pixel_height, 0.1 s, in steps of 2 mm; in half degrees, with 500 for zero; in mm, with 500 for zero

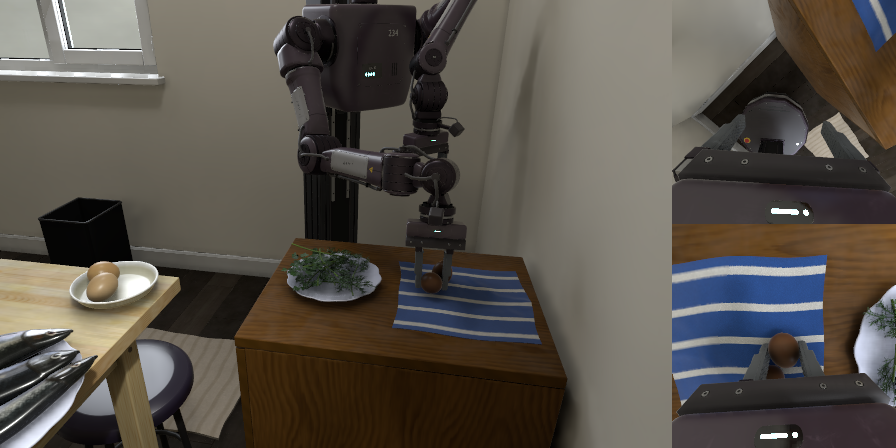R 188 477 791, -4 97 -24, -99 0 15, 40. L 219 377 1118, 0 100 0, -83 0 -56, 110. Camera 1192, 0 41 91, 100 0 0

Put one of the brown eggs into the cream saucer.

R431266374499501500497 L422179408500500500500
